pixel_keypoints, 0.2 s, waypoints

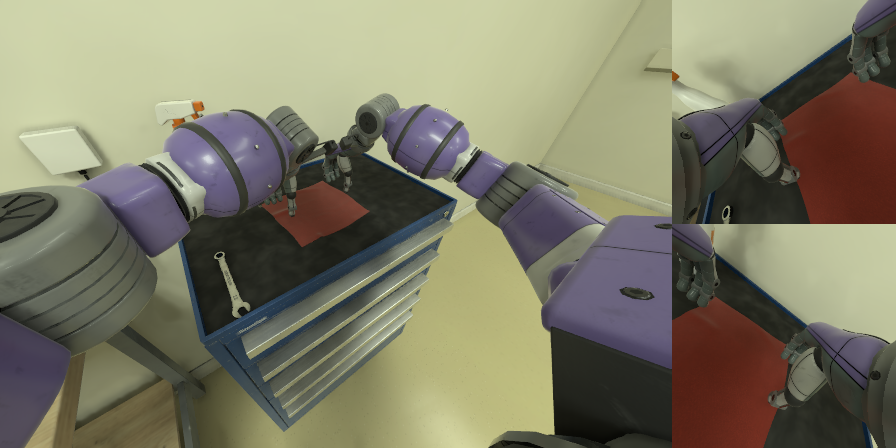R 5 -117 631, -1 76 66, -62 -52 59, 57, tips 15 11 124, 21 82 125, 4 83 125, -13 83 122. L -127 -49 550, -1 76 65, 62 52 -59, 55, tips 15 -12 124, 21 -82 125, 4 -82 125, -13 -83 121. Camera 372, 0 -76 -65

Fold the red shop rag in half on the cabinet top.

R501380515t500500500i501500500m500500500r500500500 L441409518456488512441464518t500500500i500499500m500500500r500500500
